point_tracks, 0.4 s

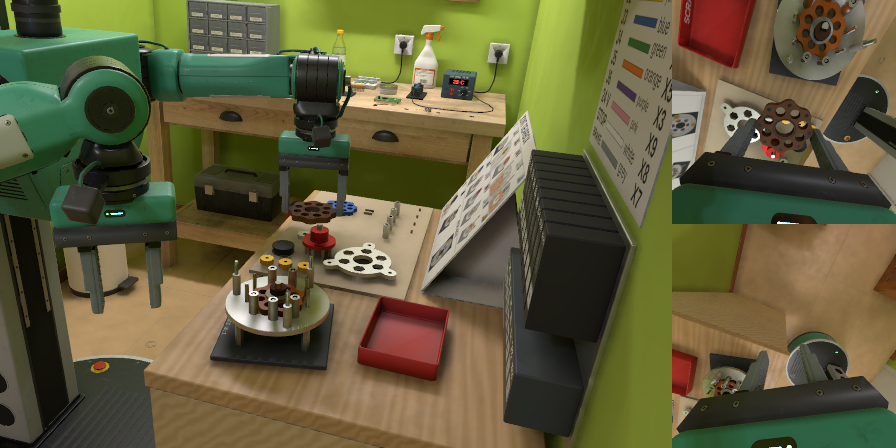R -222 77 583, -6 91 41, -96 6 -28, 46. L -39 -30 919, -5 91 40, -100 -7 3, 80. Camera 503, 6 -91 -41
0: (114.1, 190.1, 0.535)
1: (158.4, 292.8, 0.593)
2: (92.3, 299.0, 0.574)
10: (314.5, 135.0, 0.871)
11: (282.2, 203.0, 0.921)
12: (341.4, 207.2, 0.918)

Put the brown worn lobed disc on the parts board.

0: (114.1, 190.3, 0.535)
1: (158.4, 292.9, 0.593)
2: (92.2, 299.1, 0.574)
10: (330.5, 126.0, 0.945)
11: (301.0, 189.4, 0.995)
12: (353.1, 193.2, 0.992)
